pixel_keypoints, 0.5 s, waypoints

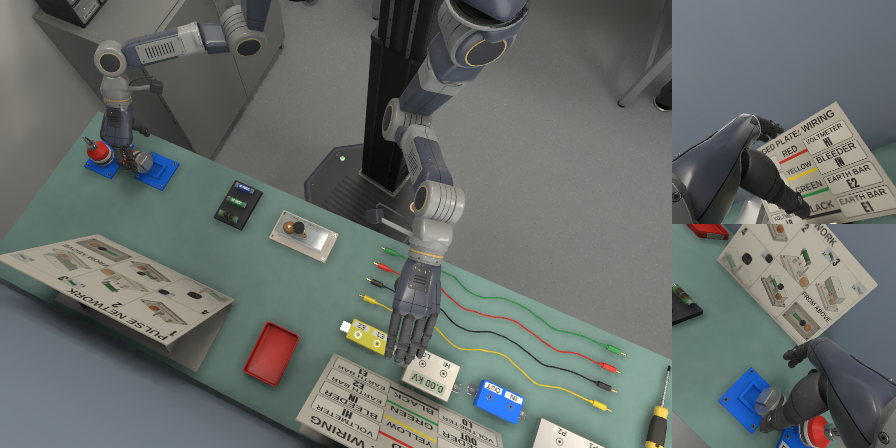R -503 -190 1200, 2 34 94, -20 92 -33, 85, tips 15 -3 125, 21 101 126, 6 94 126, -10 40 64, -21 39 58. L 110 186 844, -11 75 65, 23 -62 75, 96, tips 15 12 123, 21 -106 124, 4 -106 125, -13 -107 122, -28 -104 102. Base. Camera 1181, -2 -34 -94

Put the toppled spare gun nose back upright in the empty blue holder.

R281350501310364500297413502t499501499i503494500m501499499r500500501l500500502 Lt500500500m500500500 B500500500
